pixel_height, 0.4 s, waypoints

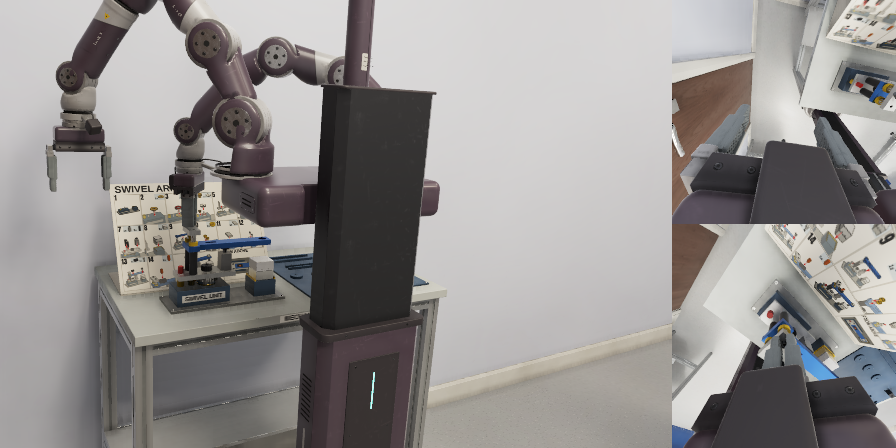R -341 346 1400, 1 100 0, 6 0 100, 9. L -534 239 1229, 0 100 -1, 86 1 51, 94. Base. Camera 551, 2 23 97, 100 -7 0

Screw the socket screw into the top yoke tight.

R188221204500610500492 L079184312 B500500500
